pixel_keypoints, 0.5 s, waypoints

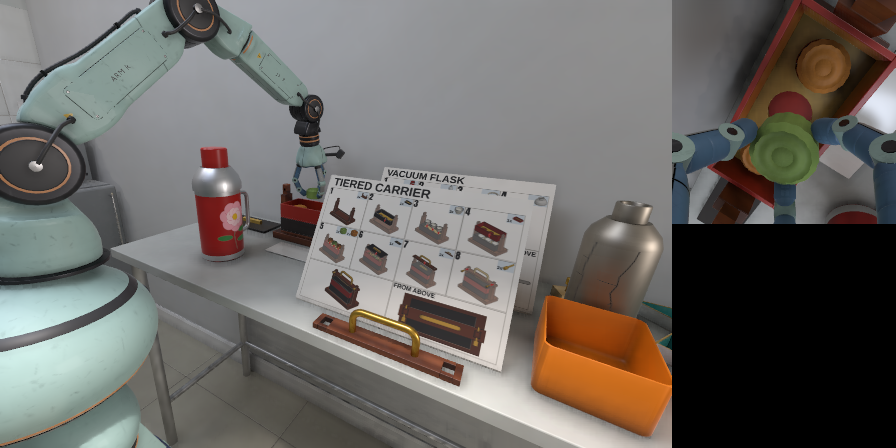R -69 -106 978, 6 88 48, -49 44 -75, 47, tips 0 -31 146, 27 16 146, -28 17 146. Base. Camera 1238, 3 -95 -32

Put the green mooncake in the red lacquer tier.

R474417524482465517474475529t500509497i490494496m512493496
